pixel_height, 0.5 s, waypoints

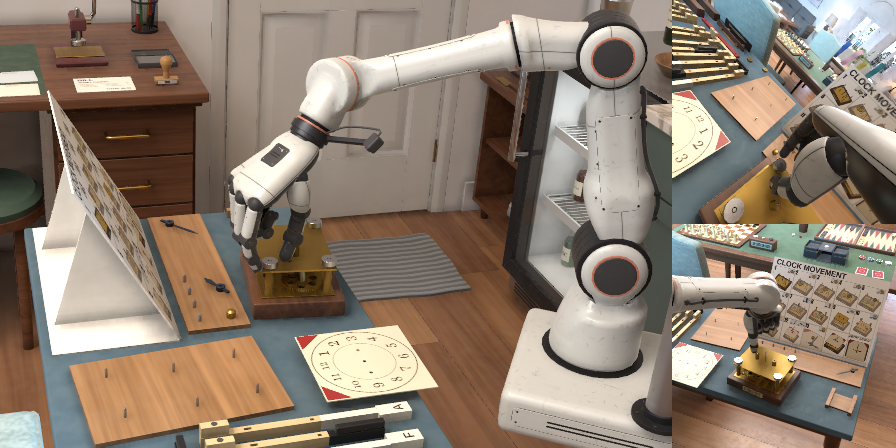R -50 809 1487, 1 100 0, -80 1 -60, 19, tips 19 37 176, 22 94 178, 9 61 105, -14 57 94, -31 56 85. Base. Camera 913, 3 45 89, 100 -7 0

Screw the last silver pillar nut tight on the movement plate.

R270255104500500500491t502506500i500494500m500500500r500500500l500500500 B500500500
